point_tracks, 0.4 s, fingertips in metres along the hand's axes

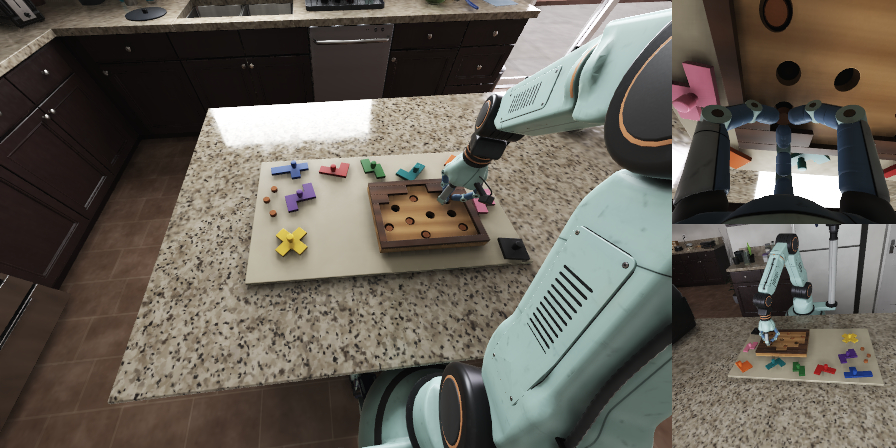R 314 -74 647, 1 48 88, -94 -29 17, 13, tips 0 -15 133, 12 7 132, -13 7 132. Base. Camera 554, 0 -54 -84
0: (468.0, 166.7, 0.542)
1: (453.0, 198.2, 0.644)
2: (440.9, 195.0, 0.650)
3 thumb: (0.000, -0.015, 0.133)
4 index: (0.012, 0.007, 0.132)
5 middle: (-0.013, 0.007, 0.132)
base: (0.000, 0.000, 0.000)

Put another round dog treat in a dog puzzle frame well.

0: (466.3, 169.0, 0.548)
1: (449.3, 199.1, 0.652)
2: (442.1, 197.2, 0.655)
3 thumb: (0.000, -0.010, 0.130)
4 index: (0.008, 0.003, 0.129)
5 middle: (-0.009, 0.004, 0.130)
